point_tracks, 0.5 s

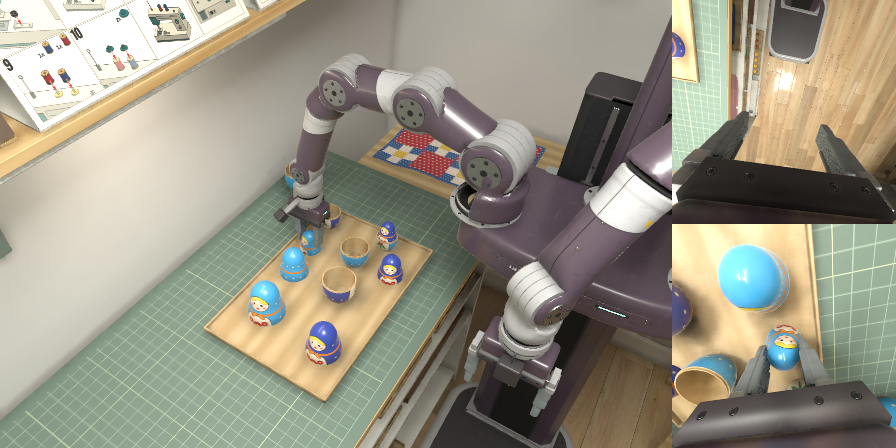R -66 33 1443, 0 72 69, -83 -39 40, 41. L 253 247 858, 0 72 69, 84 38 -39, 94. Base. Camera 1071, 0 -72 -69
0: (307.5, 200.6, 1.360)
1: (319.0, 240.8, 1.431)
2: (299.4, 231.2, 1.455)
10: (520.9, 340.7, 0.774)
11: (539.8, 405.6, 0.835)
12: (467.7, 368.4, 0.880)
base: (0.000, 0.000, 0.000)

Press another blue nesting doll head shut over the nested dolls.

0: (310.9, 181.5, 1.318)
1: (320.8, 222.9, 1.391)
2: (303.6, 215.1, 1.411)
10: (520.7, 340.8, 0.774)
11: (539.6, 405.6, 0.835)
12: (467.5, 368.4, 0.880)
